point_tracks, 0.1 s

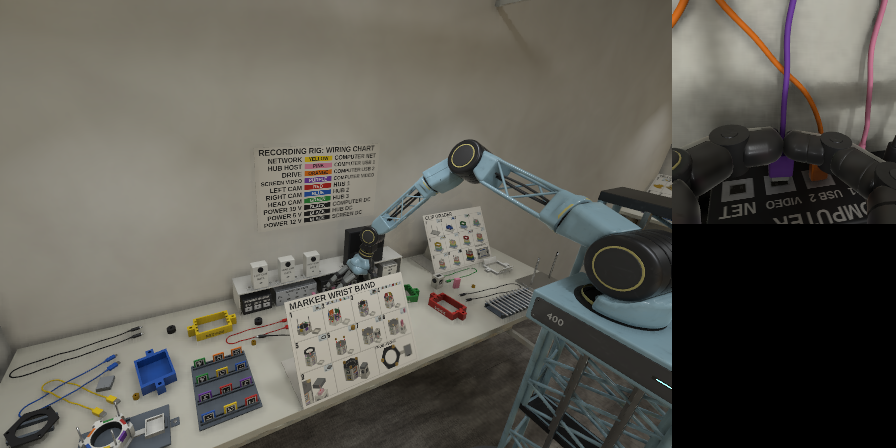R 73 287 1413, -28 88 38, -87 -6 -50, 0, tips 0 -13 158, 30 109 168, 0 9 160, -30 109 169. Base. Camera 1636, 5 -92 -39
0: (359.9, 265.8, 1.368)
1: (353.5, 288.6, 1.418)
2: (349.6, 288.8, 1.408)
3: (0.000, -0.013, 0.158)
4: (0.030, 0.109, 0.168)
5: (0.000, 0.009, 0.160)
6: (-0.030, 0.109, 0.169)
base: (0.000, 0.000, 0.000)

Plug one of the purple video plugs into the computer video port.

0: (359.7, 265.6, 1.370)
1: (353.2, 288.3, 1.421)
2: (349.4, 288.5, 1.411)
3: (0.000, -0.010, 0.157)
5: (0.000, 0.006, 0.158)
